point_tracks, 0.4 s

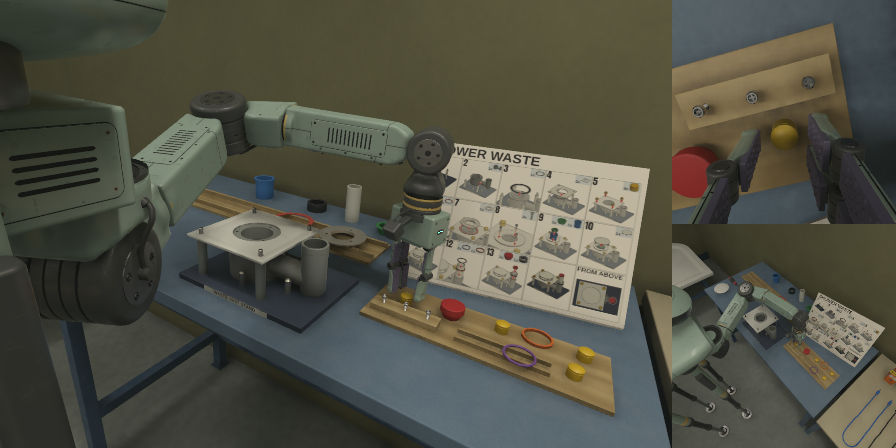R 131 111 708, -7 93 37, -69 -31 65, 36. Base. Camera 1252, 7 -93 -37
0: (417.9, 222.9, 0.664)
1: (420.8, 291.4, 0.690)
2: (395.6, 278.5, 0.726)
base: (0.000, 0.000, 0.000)

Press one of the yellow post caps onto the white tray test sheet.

0: (416.6, 230.4, 0.669)
1: (419.5, 298.0, 0.695)
2: (394.5, 284.9, 0.732)
